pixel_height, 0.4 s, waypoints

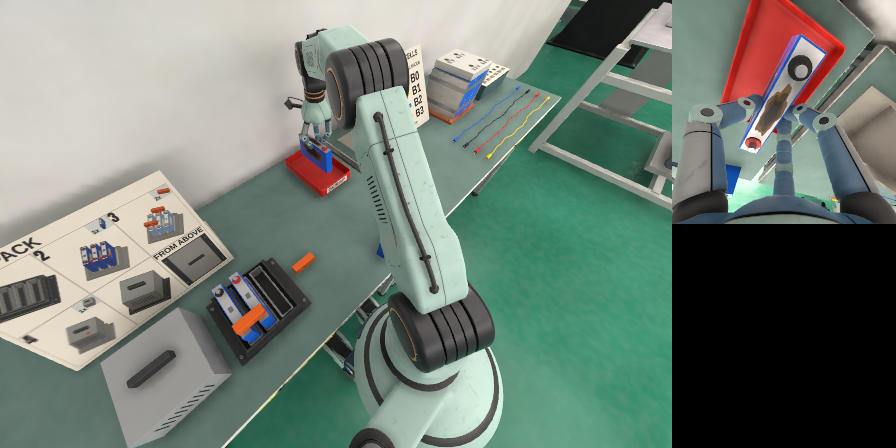R -62 515 673, 0 100 0, 73 0 68, 14, tips 0 -34 146, 5 3 146, -5 3 145. Base. Camera 650, 0 84 54, 100 0 0

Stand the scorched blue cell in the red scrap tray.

R318149098499499501514t500527489i469482471m530483472 B500500500
